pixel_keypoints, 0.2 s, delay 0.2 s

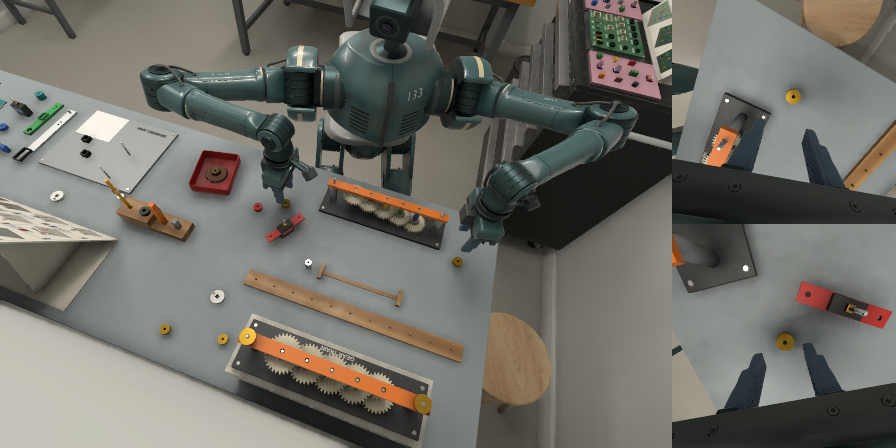R -135 -85 875, -5 50 86, -33 81 -49, 44. L 300 31 772, -6 50 87, -10 86 -50, 44. Base. Camera 785, 5 -50 -86

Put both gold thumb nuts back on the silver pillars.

R444405500453437500443464500 L649504557629556552626525546
